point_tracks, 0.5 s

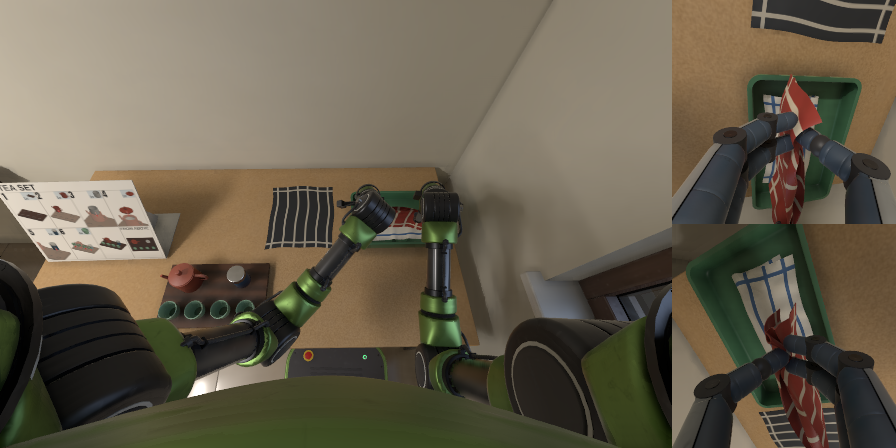R 268 -36 829, 7 29 95, -25 93 -27, 0, tips 0 -4 141, 12 8 144, -12 7 144. L 89 -26 824, 2 30 95, 1 -95 30, 0, tips 0 17 142, 12 4 144, -12 5 143. Base. Camera 1655, 0 -48 -88
0: (430.4, 196.8, 0.714)
1: (420.3, 208.7, 0.832)
2: (419.3, 214.5, 0.826)
3: (0.000, -0.004, 0.141)
4: (0.012, 0.008, 0.144)
5: (-0.012, 0.007, 0.144)
10: (367.1, 200.1, 0.710)
11: (363.3, 211.7, 0.827)
12: (363.4, 217.7, 0.821)
13: (0.000, 0.017, 0.142)
14: (0.012, 0.004, 0.144)
15: (-0.012, 0.005, 0.143)
base: (0.000, 0.000, 0.000)

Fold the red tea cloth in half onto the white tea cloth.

0: (441.9, 175.8, 0.752)
1: (432.2, 187.9, 0.870)
2: (430.9, 193.5, 0.866)
3: (0.000, 0.015, 0.129)
4: (0.012, -0.009, 0.136)
5: (-0.012, -0.008, 0.136)
10: (382.1, 178.5, 0.747)
11: (377.2, 190.4, 0.865)
12: (377.4, 196.1, 0.861)
13: (0.000, -0.006, 0.131)
14: (0.012, 0.020, 0.133)
15: (-0.012, 0.021, 0.133)
